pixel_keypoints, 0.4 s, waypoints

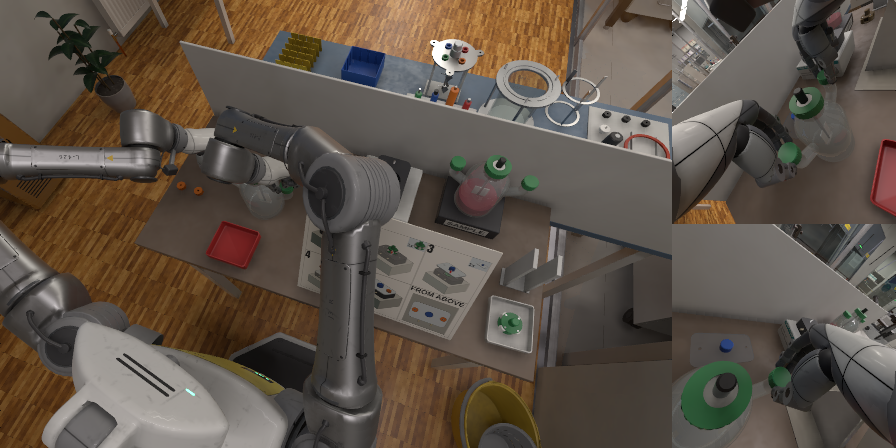R -129 -101 892, 2 40 92, 88 -45 18, 27, tips 15 28 134, 26 71 135, 7 71 135, -11 47 60. L -296 -153 918, 2 41 91, -83 52 -21, 27, tips 15 -28 134, 26 -72 135, 7 -70 135, -11 -47 60. Base. Camera 931, -2 -41 -91

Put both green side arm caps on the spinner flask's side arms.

R442400505444438511456444497t501526492i498487496m500490496r500499500 L372370501383417502394409499t501476493i497513497m499509497r500501500 B500500500
